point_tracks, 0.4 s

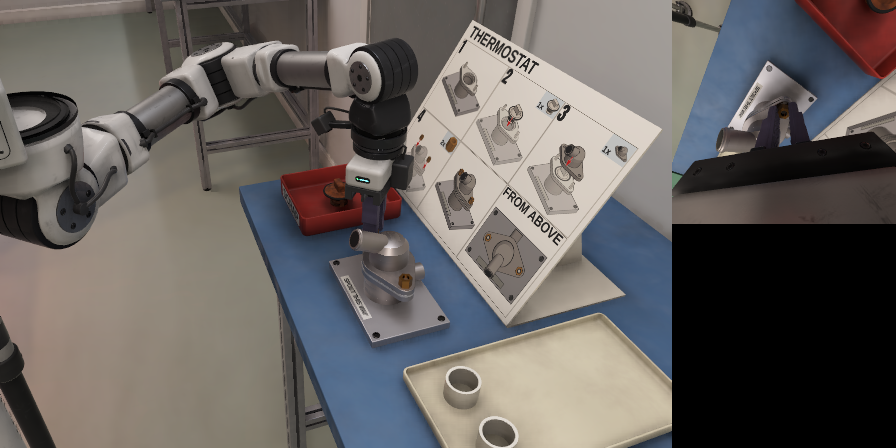R 52 3 826, -1 81 58, 37 -54 76, 14. Camera 568, 0 -81 -58
0: (376.9, 148.3, 0.756)
1: (368.3, 232.0, 0.813)
2: (376.2, 218.5, 0.839)

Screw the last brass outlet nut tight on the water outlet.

0: (377.0, 148.2, 0.756)
1: (366.6, 235.0, 0.807)
2: (377.9, 215.6, 0.845)
